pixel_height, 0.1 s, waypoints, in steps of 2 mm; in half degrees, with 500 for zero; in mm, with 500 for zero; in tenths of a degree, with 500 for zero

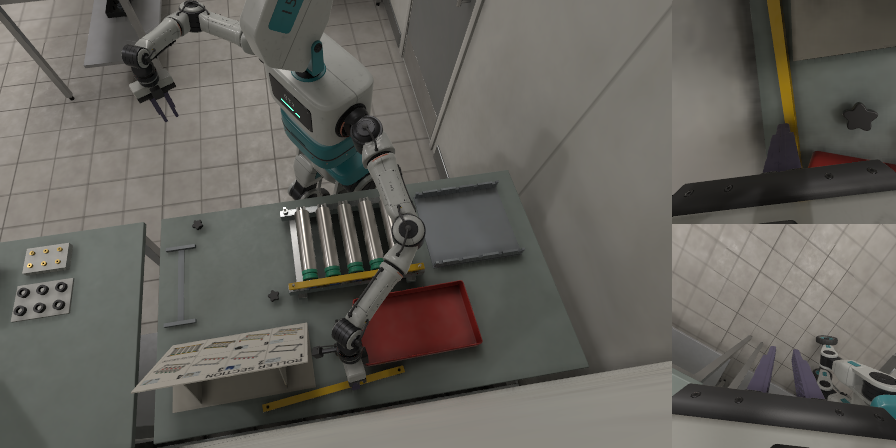R -604 1109 970, 1 100 0, 83 -1 56, 30. L 46 1252 83, 10 91 -40, -23 41 88, 0. Base. Camera 2127, -1 90 43, 100 1 0

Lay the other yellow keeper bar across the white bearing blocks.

R169114509500501501500 L358383436500503499500 B500500500
